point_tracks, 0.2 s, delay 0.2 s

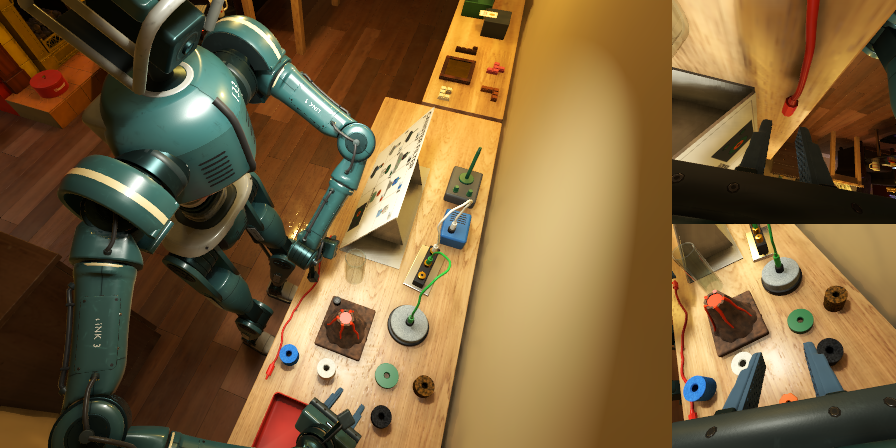R 26 374 757, 43 -11 89, 80 49 -33, 44. L -26 41 1100, 27 -17 95, -93 -28 22, 28. Base. Camera 996, -1 -53 -85
0: (320.5, 438.7, 0.650)
1: (335.2, 392.0, 0.768)
2: (360.0, 412.1, 0.747)
10: (313.5, 245.4, 0.986)
11: (319.2, 234.1, 1.105)
12: (333.9, 238.6, 1.095)
base: (0.000, 0.000, 0.000)

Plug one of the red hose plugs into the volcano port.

0: (320.4, 438.9, 0.650)
1: (335.1, 392.1, 0.768)
2: (359.9, 412.2, 0.747)
10: (313.4, 246.4, 0.991)
11: (319.3, 234.7, 1.110)
12: (333.9, 239.2, 1.099)
